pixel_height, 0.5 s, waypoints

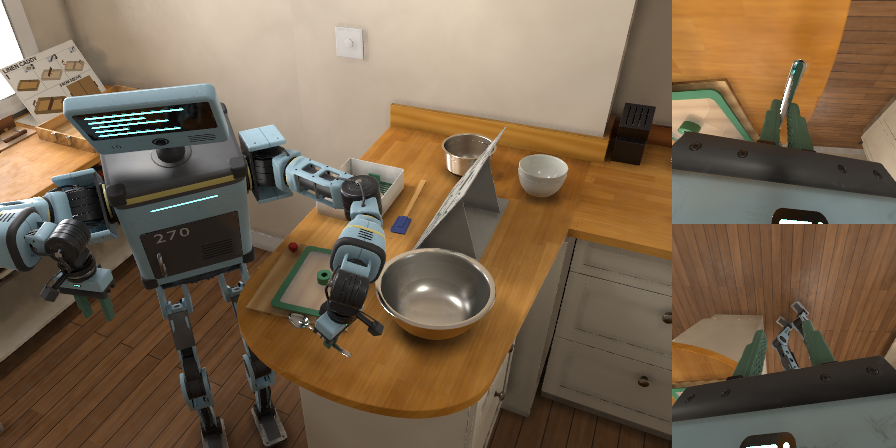R -591 914 949, 0 100 1, -97 0 23, 46. L -70 1015 933, -25 95 21, -65 0 -76, 10. Base. Camera 1107, -3 59 81, 100 6 0

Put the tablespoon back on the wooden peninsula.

R098312194 L342364031504474504490
